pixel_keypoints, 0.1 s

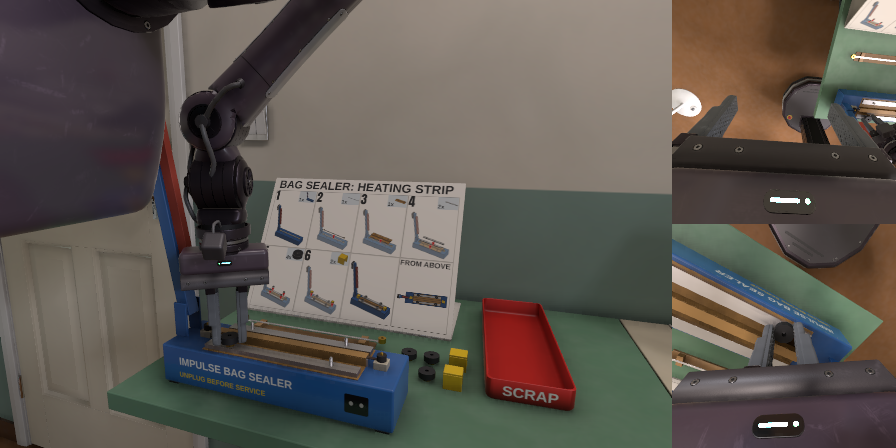R -147 150 584, 1 98 18, -98 5 -22, 23. L -388 -153 789, 0 98 18, 94 6 -33, 110. Base. Camera 341, 0 -98 -18

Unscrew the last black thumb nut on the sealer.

R388534501414658503372664498 L286275500320376500266376500 B500500500
